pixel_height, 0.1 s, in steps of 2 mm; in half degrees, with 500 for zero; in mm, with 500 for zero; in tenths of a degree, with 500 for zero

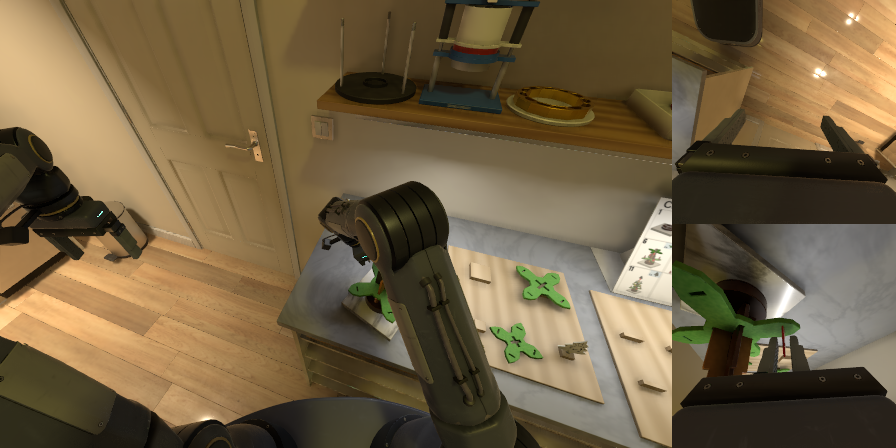R 127 614 463, 57 82 4, -7 0 100, 16. L -472 421 334, 0 100 0, -100 0 -3, 110. Base. Camera 1585, 0 71 70, 100 0 0

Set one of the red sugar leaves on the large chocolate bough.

R378258486500500500498 L104252582500500500500 B500500500
